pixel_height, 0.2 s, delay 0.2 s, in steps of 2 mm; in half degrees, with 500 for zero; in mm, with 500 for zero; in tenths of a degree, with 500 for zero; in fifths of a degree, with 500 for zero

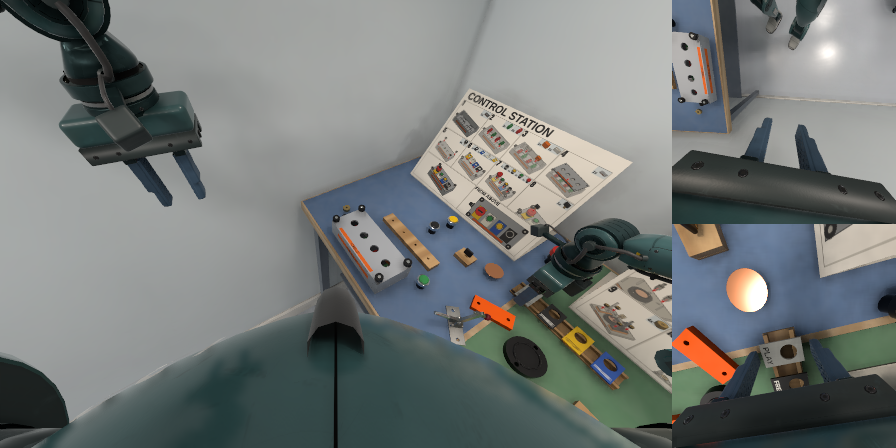R 459 546 248, 0 100 0, 88 0 48, 70. L -216 236 256, 0 100 0, -94 0 -34, 33. Base. Head 0 50. Camera 1430, 0 77 64, 100 0 0

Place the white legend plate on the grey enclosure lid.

R531291442500500500457 L181191597 B500500500 E499500
